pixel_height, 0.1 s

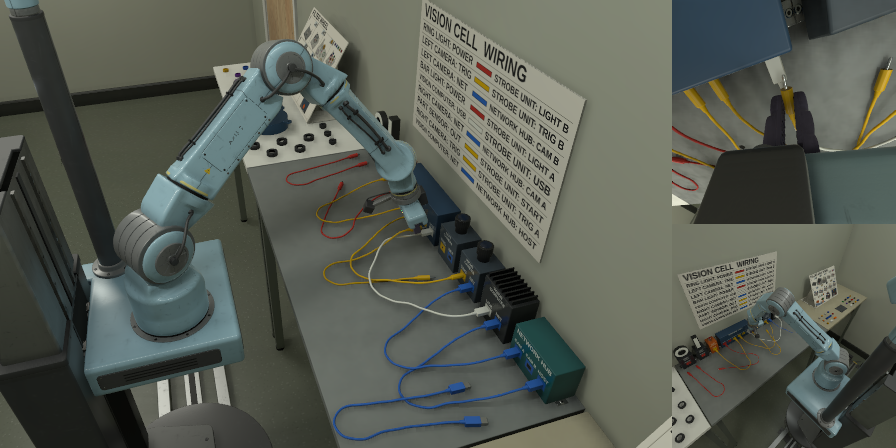R 178 799 1045, 29 96 5, 18 0 -98, 10. Base. Camera 863, -1 61 80, 100 1 0

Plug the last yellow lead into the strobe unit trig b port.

R411218064500492500490
